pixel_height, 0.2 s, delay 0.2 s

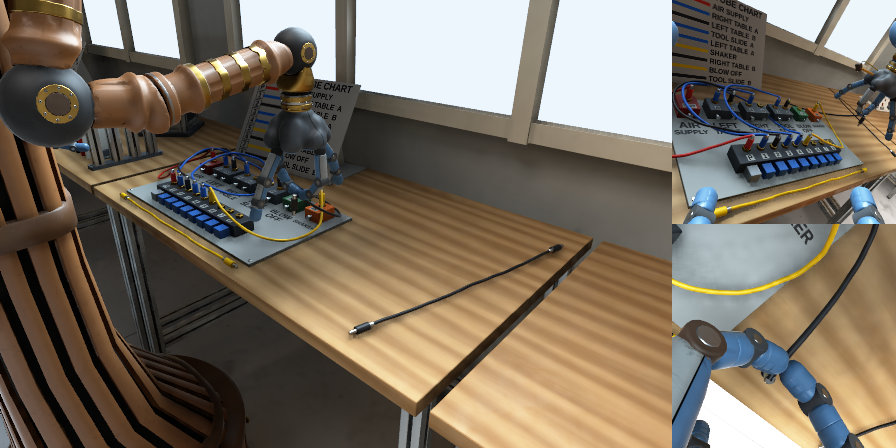R -75 378 904, 0 100 0, 76 0 -65, 0, tips 0 -9 165, 121 0 174, 0 9 166, -121 0 175. L -664 261 1171, 98 -2 19, 5 -95 -32, 195, tips 0 110 179, 110 0 179, 0 -109 179, -109 0 179. Camera 505, 0 44 90, 100 0 0

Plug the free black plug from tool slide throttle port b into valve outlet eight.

R277190130500530500500t500506495i500500500m500491493r500500500 L066110244500500500500t500501500i500500500m500500500r499500500
